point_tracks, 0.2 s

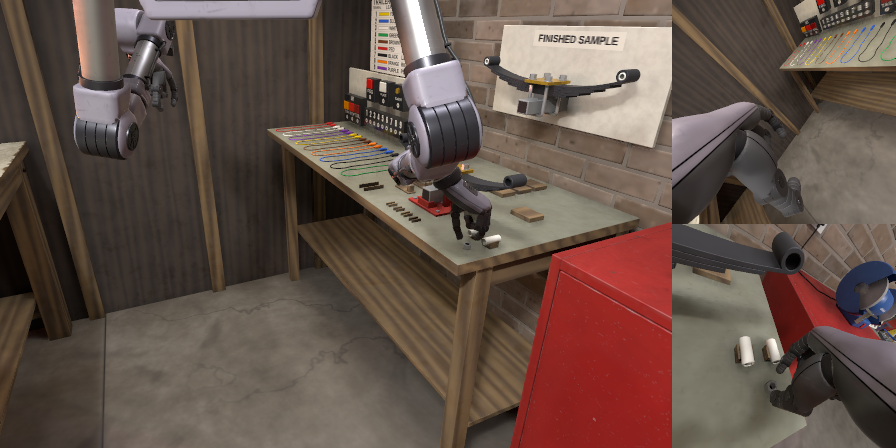R 307 25 1042, 0 91 41, 96 11 -25, 13, tips 14 27 125, 22 66 126, 5 43 74, -11 40 66, -27 38 59. L -448 -308 1187, 0 91 42, 0 42 -91, 38, tips 15 -10 115, 24 -82 117, 5 -43 74, -11 -40 66, -27 -38 59. Base. Camera 1353, -1 -91 -41
0: (474.4, 184.8, 0.993)
1: (460.7, 233.2, 1.046)
2: (475.4, 234.8, 1.038)
3: (0.014, 0.027, 0.125)
4: (0.022, 0.066, 0.126)
5: (0.005, 0.043, 0.074)
6: (-0.011, 0.040, 0.066)
7: (-0.027, 0.038, 0.059)
10: (156.9, 57.7, 1.137)
11: (160.8, 108.2, 1.161)
12: (168.3, 104.2, 1.214)
13: (0.015, -0.010, 0.115)
14: (0.024, -0.082, 0.117)
15: (0.005, -0.043, 0.074)
16: (-0.011, -0.040, 0.066)
17: (-0.027, -0.038, 0.059)
base: (0.000, 0.000, 0.000)

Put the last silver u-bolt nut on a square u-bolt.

0: (473.1, 192.1, 1.000)
1: (459.9, 239.6, 1.054)
2: (474.5, 241.5, 1.045)
3: (0.015, 0.028, 0.124)
10: (156.9, 57.7, 1.137)
11: (160.7, 108.1, 1.161)
12: (168.2, 104.2, 1.213)
13: (0.016, -0.010, 0.115)
